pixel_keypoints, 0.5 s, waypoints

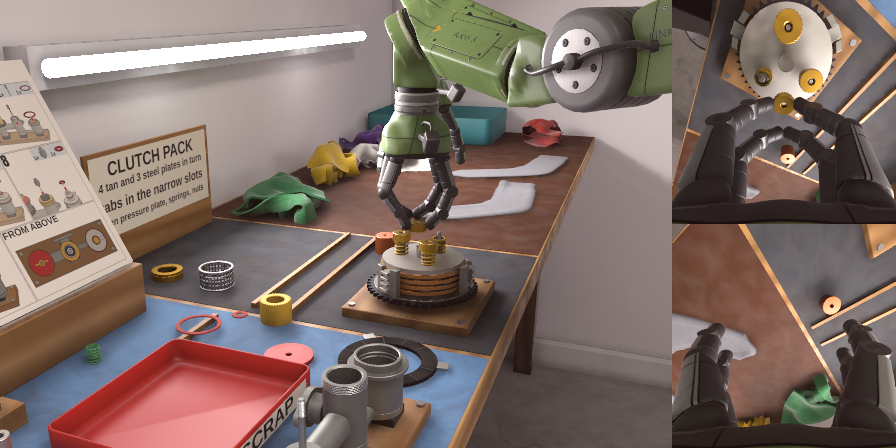R 148 -109 1194, 1 96 29, -81 18 -56, 126, tips 18 -74 147, 18 74 146, -18 74 146, -18 -74 147. L 112 -10 990, 2 95 30, -99 5 -10, 18, tips 19 16 146, 18 -18 146, -18 -7 142, -18 7 142. Base. Camera 391, -1 -96 -29

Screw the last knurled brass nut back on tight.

R586300500615397500552413500t500500500i500500500m500499501r500500500 L588351481578479479593476484t500491497i500513495m500501499r500499499 B500500500
